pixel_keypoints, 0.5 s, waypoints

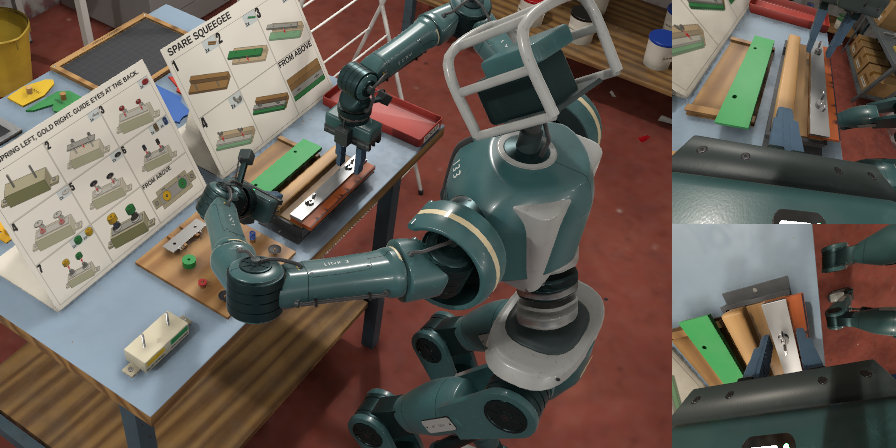R 29 -128 1819, -6 72 69, 82 43 -38, 34. L -121 -53 1725, 44 -7 90, 82 43 -37, 0. Base. Camera 1227, 5 -72 -69

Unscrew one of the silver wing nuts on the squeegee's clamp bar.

R517340500508406497516411504 L407465501443464501435458501
